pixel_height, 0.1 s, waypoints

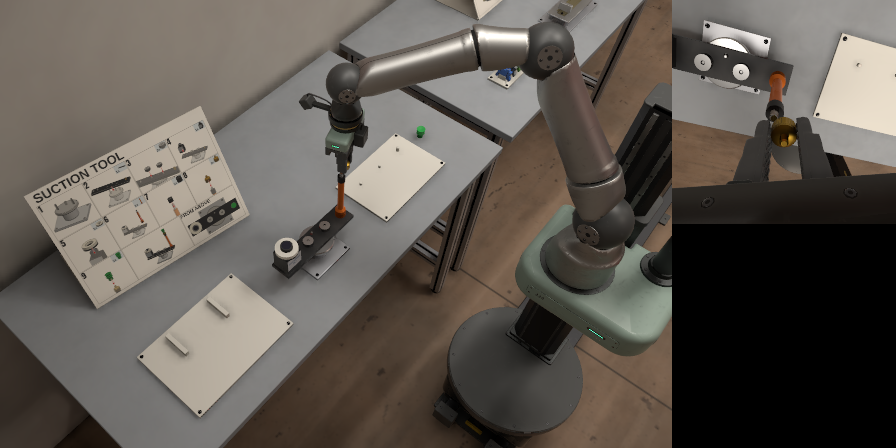R 32 1006 900, 1 100 0, 36 0 93, 21. Base. Camera 1249, 1 81 59, 100 -1 0

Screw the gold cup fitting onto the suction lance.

R341165241500499500490 B500500500
